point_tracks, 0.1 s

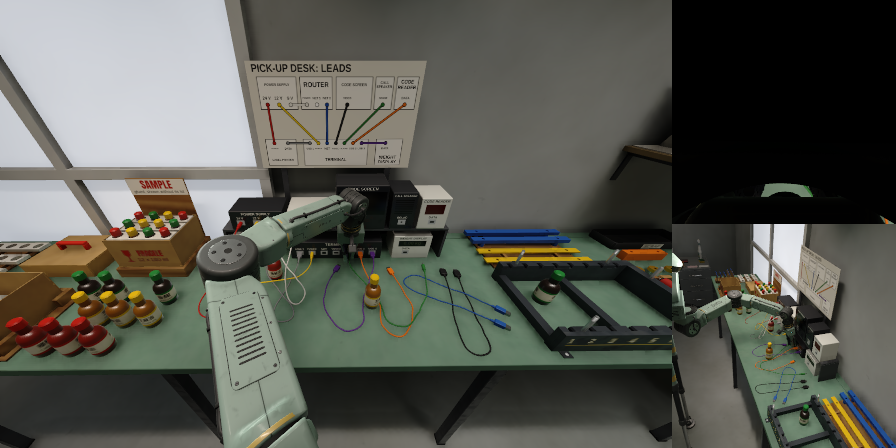R 46 111 812, -1 69 72, 100 -1 2, 11. Base. Head 0 33. Camera 579, 0 -84 -54
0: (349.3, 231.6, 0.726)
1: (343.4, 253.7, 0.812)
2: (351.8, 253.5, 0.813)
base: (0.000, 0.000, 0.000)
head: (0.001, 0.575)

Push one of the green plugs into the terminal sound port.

0: (349.4, 231.6, 0.725)
1: (341.5, 253.8, 0.811)
2: (353.8, 253.6, 0.812)
